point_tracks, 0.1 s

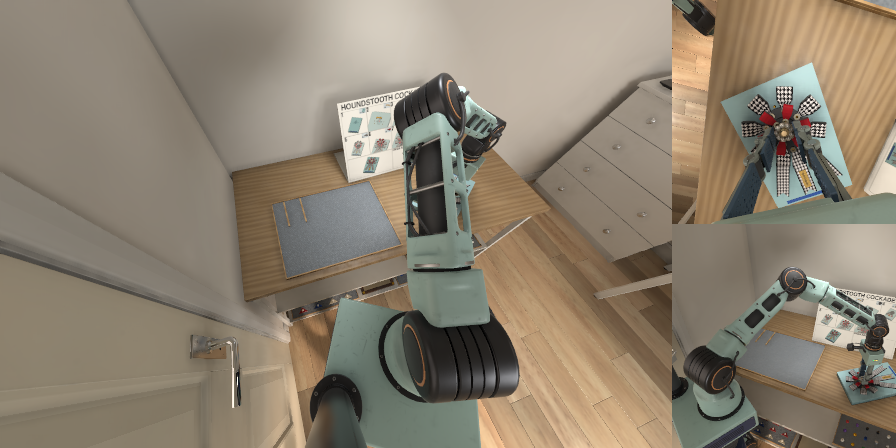R 409 -117 849, 0 52 86, -73 -58 35, 31. Base. Camera 730, 0 -52 -86
0: (457.7, 169.1, 0.747)
1: (449.1, 195.7, 0.840)
2: (436.8, 188.4, 0.858)
base: (0.000, 0.000, 0.000)

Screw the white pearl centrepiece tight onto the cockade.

0: (457.9, 168.9, 0.743)
1: (445.8, 193.2, 0.842)
2: (440.8, 190.3, 0.850)
